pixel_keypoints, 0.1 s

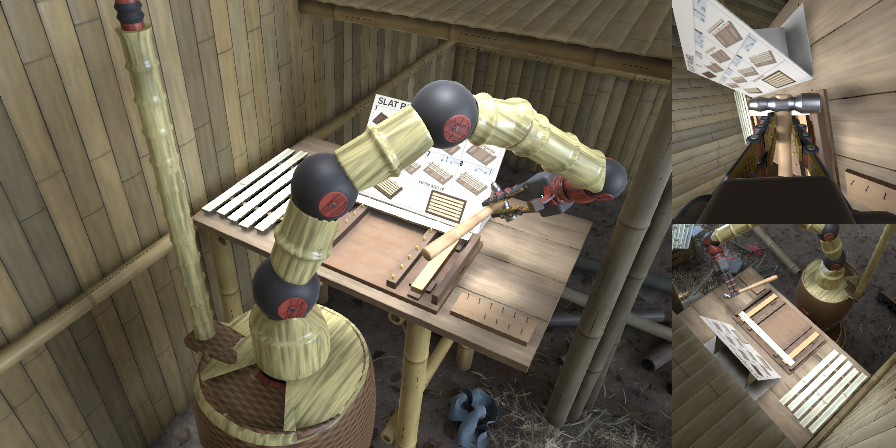R 389 -43 1296, -52 17 84, 45 89 10, 23. Base. Camera 1713, -2 -80 -61

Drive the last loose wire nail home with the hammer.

R720455496678476498683487494 B500500500
